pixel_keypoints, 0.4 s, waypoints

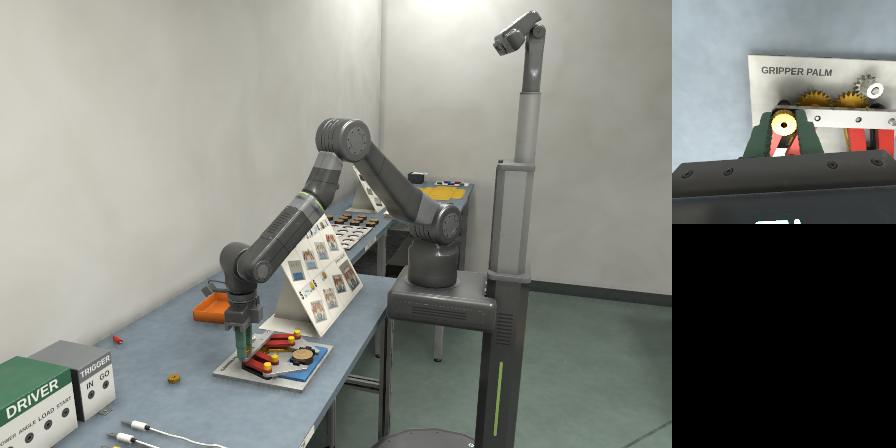R -218 300 1215, 0 97 24, 19 -24 95, 26. Base. Camera 644, 0 -97 -24

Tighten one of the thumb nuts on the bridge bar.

R406615499404686514413684485 B500500500
